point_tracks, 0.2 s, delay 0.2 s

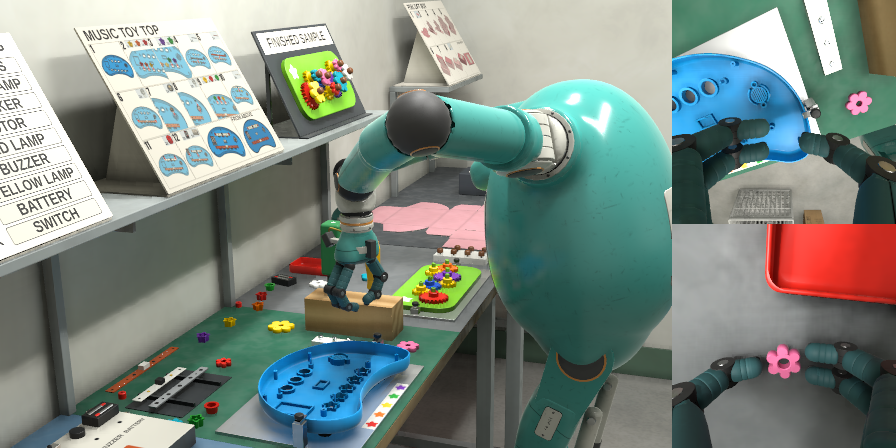R 36 97 2307, 3 97 25, -97 -4 26, 35, tips 0 -27 129, 12 25 130, -12 26 130. L 41 151 1619, 3 97 25, 74 -19 65, 25, tips 0 21 130, 12 -20 131, -12 -20 130. Base. Camera 677, -3 -97 -25
0: (347.6, 215.6, 2.277)
1: (359.4, 261.2, 2.300)
2: (338.6, 260.2, 2.314)
3: (0.000, -0.027, 0.129)
4: (0.012, 0.025, 0.130)
5: (-0.012, 0.026, 0.130)
10: (356.1, 242.6, 1.589)
11: (366.5, 303.2, 1.634)
12: (348.8, 309.4, 1.605)
13: (0.000, 0.021, 0.130)
14: (0.012, -0.020, 0.131)
15: (-0.012, -0.020, 0.130)
base: (0.000, 0.000, 0.000)

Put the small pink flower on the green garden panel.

0: (347.8, 217.1, 2.278)
1: (358.3, 262.5, 2.301)
2: (339.8, 261.6, 2.314)
3: (0.000, -0.022, 0.130)
4: (0.012, 0.021, 0.131)
5: (-0.012, 0.022, 0.131)
10: (356.1, 242.6, 1.589)
11: (366.5, 303.2, 1.634)
12: (348.9, 309.3, 1.605)
13: (0.000, 0.022, 0.130)
15: (-0.012, -0.020, 0.131)
